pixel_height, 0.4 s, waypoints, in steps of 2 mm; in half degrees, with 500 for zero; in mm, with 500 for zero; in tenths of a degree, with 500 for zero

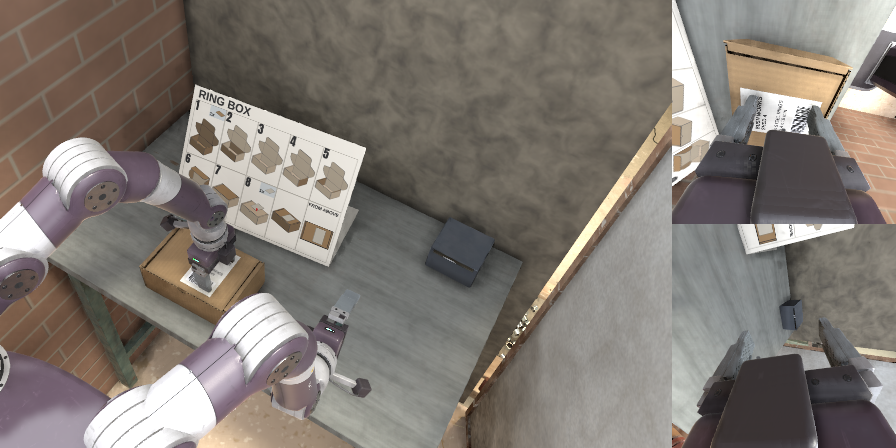R 102 1003 543, 38 42 82, 18 -91 38, 94. L -156 1093 694, 2 100 4, -48 4 -88, 74. Base. Camera 2056, 7 79 60, 100 -9 0

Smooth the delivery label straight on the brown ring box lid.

R342318526 L207264483500500500500 B500500500
